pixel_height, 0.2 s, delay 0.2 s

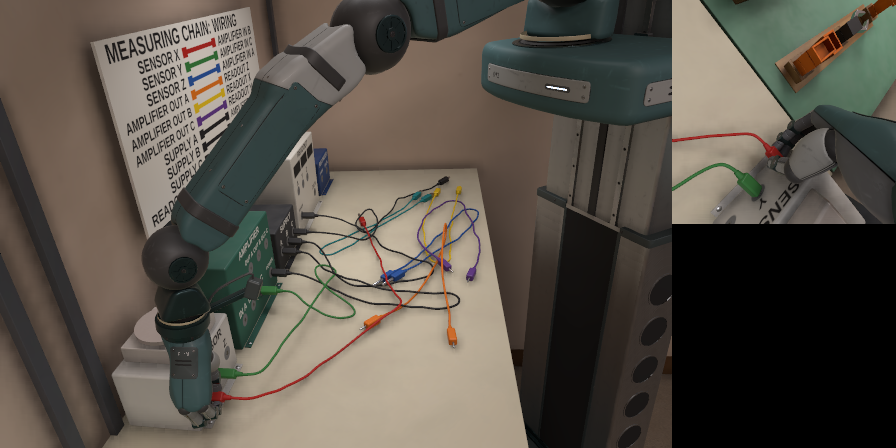R -224 516 539, -6 83 55, -10 55 -83, 8, tips 19 37 123, 25 60 125, 10 59 124. Base. Camera 567, -4 44 90, 100 9 0

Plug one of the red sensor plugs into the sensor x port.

R213394050499500501492t497531484i497485494m495483491 B500500499
